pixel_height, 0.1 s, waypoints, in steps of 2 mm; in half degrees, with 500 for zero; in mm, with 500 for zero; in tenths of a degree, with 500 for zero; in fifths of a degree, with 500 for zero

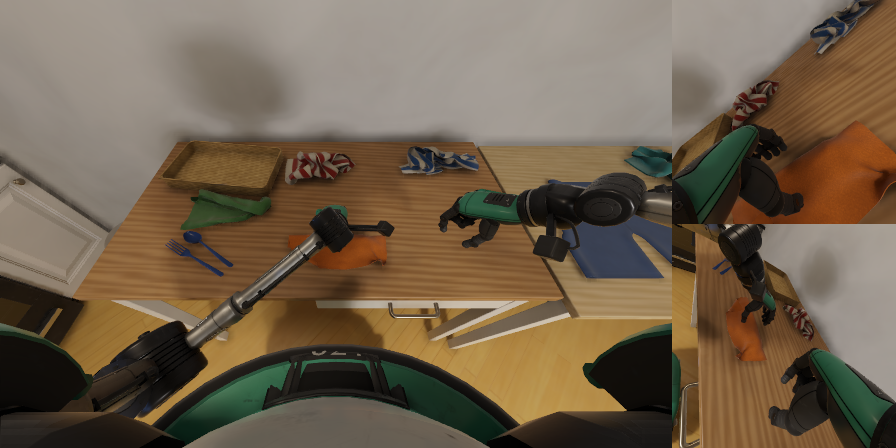R 255 403 257, -2 100 3, -71 -3 71, 22, tips 15 21 124, 15 73 126, 6 43 74, -10 40 66, -21 39 59. L 7 515 329, 0 100 4, 0 4 -100, 64, tips 15 -7 125, 21 -86 125, 4 -86 125, -12 -87 122, -27 -89 109. Base. Head 0 52. Camera 1376, 0 82 58, 100 0 0

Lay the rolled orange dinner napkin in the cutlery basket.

R455234486501499500501t500499500i500500500m500500500l500500500 L337235428500500500506t500503500i500497500m500497500r500497500l500497499 B500500500 E505497
